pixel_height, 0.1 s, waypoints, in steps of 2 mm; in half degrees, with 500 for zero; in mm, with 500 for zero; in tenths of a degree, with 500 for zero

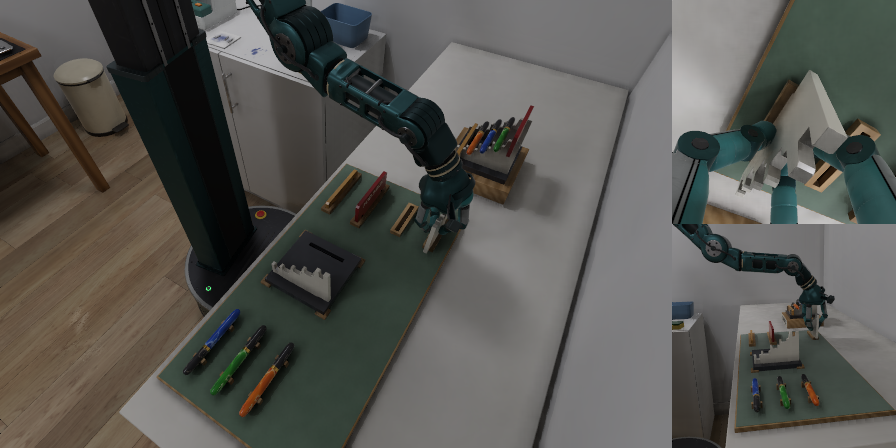R 206 633 515, 3 100 5, -85 1 53, 3, tips 0 -16 152, 6 4 150, -6 3 152. Base. Camera 1526, 0 77 63, 100 0 0

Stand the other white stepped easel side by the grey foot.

R435223449500500500497t500515492i487493491m516491489 B500500500
